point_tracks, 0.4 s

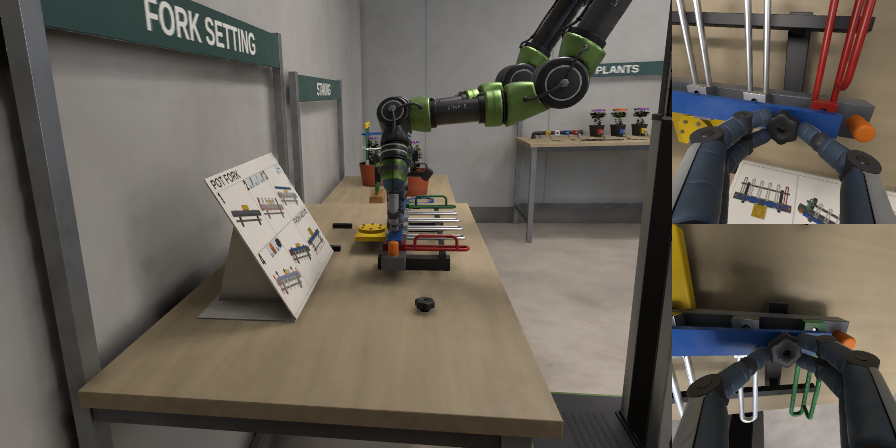R 191 -87 1491, 4 91 41, -4 -41 91, 26, tips 0 -22 144, 12 22 146, -12 20 145. L 135 -4 1165, 7 91 41, -16 42 -89, 26, tips 0 22 144, 12 -21 146, -12 -21 146. Base. Camera 396, -4 -97 -24
0: (400.5, 154.0, 1.441)
1: (401.2, 196.3, 1.470)
2: (398.8, 190.7, 1.512)
3: (0.000, -0.022, 0.144)
4: (0.012, 0.022, 0.146)
5: (-0.012, 0.020, 0.145)
10: (392.8, 171.7, 1.116)
11: (393.5, 225.6, 1.145)
12: (394.6, 217.3, 1.186)
13: (0.000, 0.022, 0.144)
14: (0.012, -0.021, 0.146)
15: (-0.012, -0.021, 0.146)
base: (0.000, 0.000, 0.000)

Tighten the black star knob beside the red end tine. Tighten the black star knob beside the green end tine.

0: (392.2, 153.7, 1.452)
1: (394.2, 195.1, 1.484)
2: (402.5, 192.0, 1.497)
3: (0.000, -0.006, 0.139)
4: (0.012, 0.008, 0.142)
5: (-0.012, 0.009, 0.142)
10: (383.7, 170.9, 1.131)
11: (386.8, 223.2, 1.162)
12: (398.9, 219.4, 1.170)
13: (0.000, 0.007, 0.139)
14: (0.012, -0.009, 0.142)
15: (-0.012, -0.007, 0.141)
